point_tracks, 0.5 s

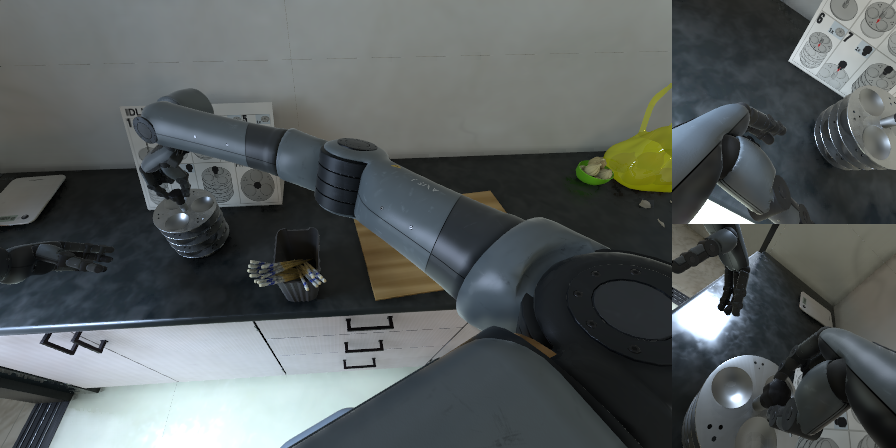R -378 -76 659, 0 63 77, -100 -5 4, 13, tips 15 25 123, 25 66 125, 6 44 72, -13 41 64. L -499 78 594, 81 25 54, 52 14 -84, 96, tips 17 13 122, 29 -106 123, 6 -107 125, -18 -107 121. Camera 657, 0 -64 -77
0: (148.1, 147.9, 0.566)
1: (181.3, 191.0, 0.659)
2: (167.7, 190.4, 0.660)
3: (0.015, 0.025, 0.123)
4: (0.025, 0.066, 0.125)
5: (0.006, 0.044, 0.072)
6: (-0.013, 0.041, 0.064)
10: (19.9, 248.6, 0.529)
11: (94.2, 267.1, 0.545)
12: (104.5, 253.5, 0.643)
13: (0.017, 0.013, 0.122)
14: (0.029, -0.106, 0.123)
15: (0.006, -0.107, 0.125)
16: (-0.018, -0.107, 0.121)

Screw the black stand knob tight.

0: (149.0, 147.7, 0.567)
1: (179.0, 191.2, 0.658)
2: (171.5, 189.8, 0.661)
3: (0.020, 0.049, 0.116)
4: (0.023, 0.041, 0.115)
5: (0.006, 0.044, 0.066)
6: (-0.013, 0.041, 0.059)
10: (20.0, 248.4, 0.529)
11: (94.4, 267.0, 0.545)
12: (104.6, 253.3, 0.642)
